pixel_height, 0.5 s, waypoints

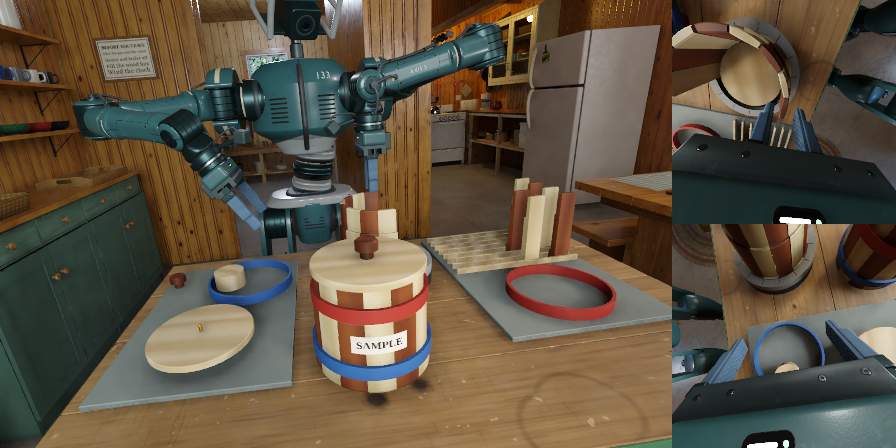R -174 201 699, 54 84 6, 11 0 -99, 110. L 66 182 798, 0 100 -1, -10 1 99, 28. Base. Camera 372, -2 32 95, 100 8 0

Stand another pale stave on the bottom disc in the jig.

R257213171 L446168205500500500500 B500500500
